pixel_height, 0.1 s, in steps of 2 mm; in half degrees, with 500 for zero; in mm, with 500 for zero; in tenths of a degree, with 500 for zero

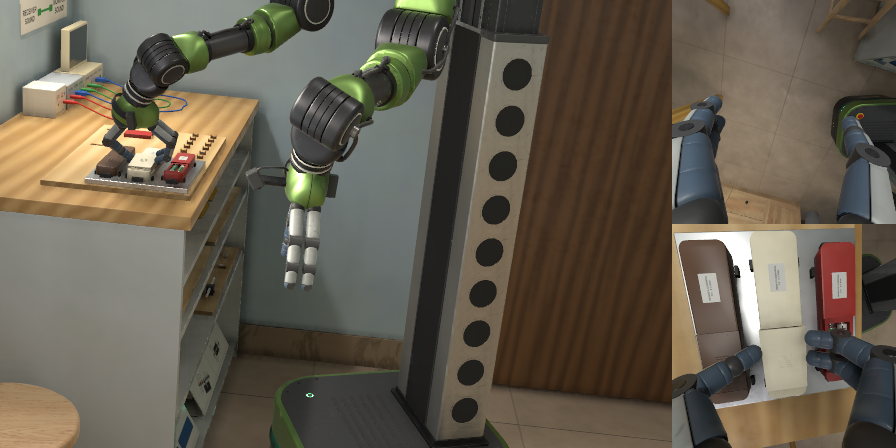R -325 568 1909, 14 94 31, 99 -13 -6, 42, tips 0 -30 129, 12 28 130, -12 29 130. L -10 516 1303, -7 99 -10, -14 9 99, 126, tips 0 75 145, 12 -74 147, -12 -74 147. Base. Camera 1413, 3 33 94, 100 -10 0

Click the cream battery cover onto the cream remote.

R145163419498501500498t500501499i500500500m500498500 L292262448 B500500500
